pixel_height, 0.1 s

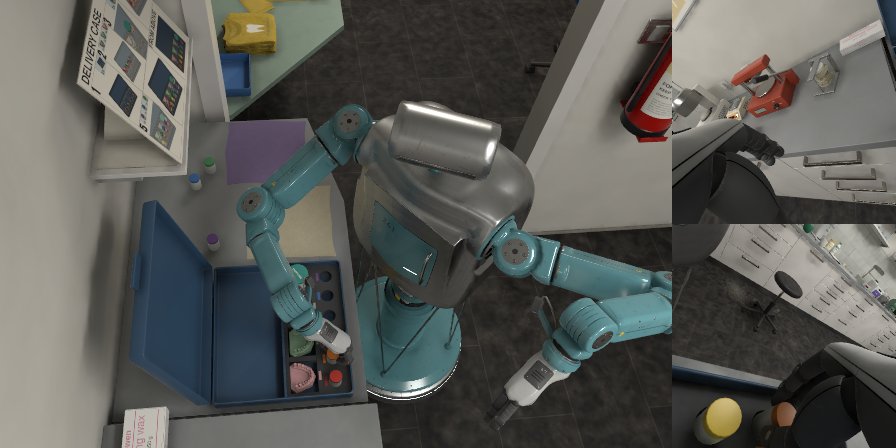R 47 1397 532, 0 100 0, 88 0 -47, 22, tips 16 29 124, 21 64 125, 4 67 125. L 364 1115 339, 0 100 0, 71 0 71, 96, tips 15 12 123, 21 -106 124, 4 -106 125. Base. Camera 1454, 3 84 54, 100 -4 0

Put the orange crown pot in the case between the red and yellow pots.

R333351051500500500485t500510498i499495499m500493498 L509397339
